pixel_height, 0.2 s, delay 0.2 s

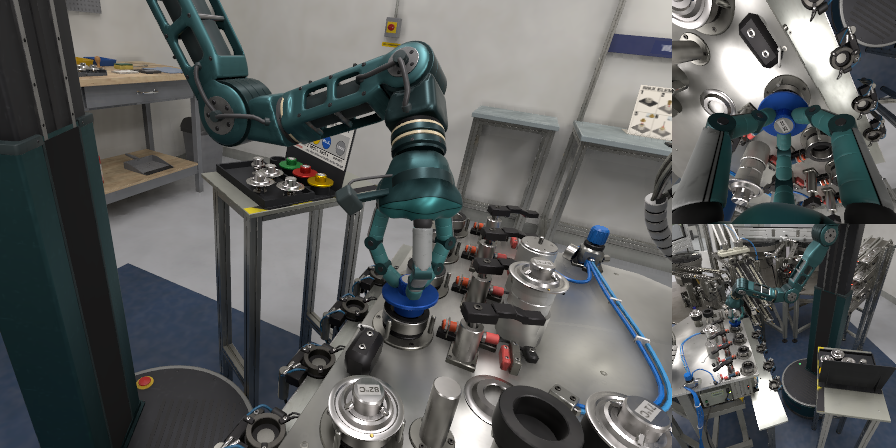R 119 264 407, 11 99 -7, 2 7 100, 22, tips 0 -20 151, 17 10 151, -16 9 151. Base. Camera 338, 4 43 90, 100 -10 0

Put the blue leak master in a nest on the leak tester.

R410287064504500507485t500518490i480483486m519485487 B500500500
